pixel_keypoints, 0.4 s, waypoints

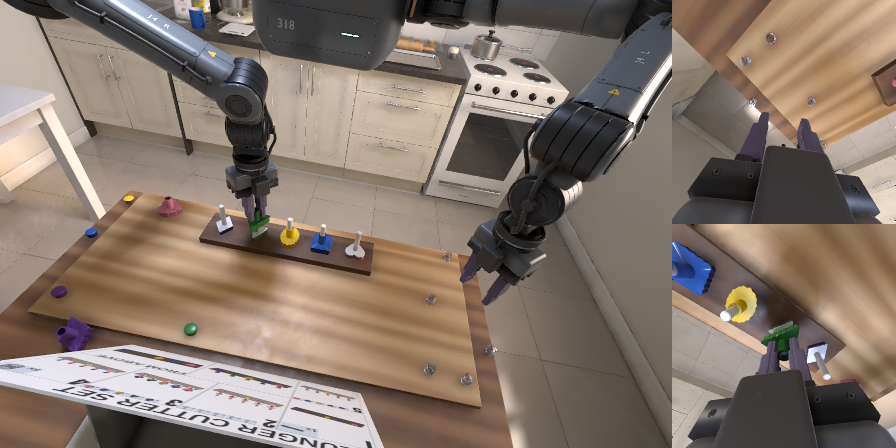R -184 -27 732, -11 72 69, -79 36 -51, 17. L 256 111 575, -11 72 68, -51 -63 59, 42. Base. Camera 604, 11 -72 -69

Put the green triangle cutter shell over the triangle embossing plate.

R416434533425493526414499533 L674522500 B500500500
